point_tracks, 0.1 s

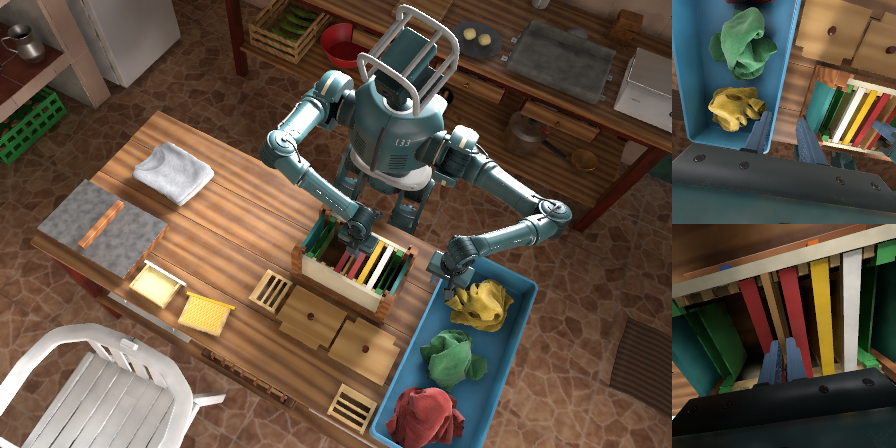R 60 91 1528, -6 48 87, 87 45 -19, 7. L 291 166 1352, -6 48 88, -87 -45 19, 36. Base. Camera 1548, 6 -48 -88
0: (357.8, 234.3, 1.423)
1: (350.2, 250.0, 1.531)
2: (357.8, 254.0, 1.526)
10: (451.4, 265.4, 1.246)
11: (430.8, 278.0, 1.357)
12: (449.1, 287.5, 1.346)
base: (0.000, 0.000, 0.000)

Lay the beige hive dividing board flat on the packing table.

0: (357.5, 233.7, 1.421)
1: (350.8, 249.9, 1.528)
2: (356.5, 252.9, 1.524)
10: (451.4, 265.2, 1.246)
11: (430.8, 277.9, 1.357)
12: (449.1, 287.4, 1.346)
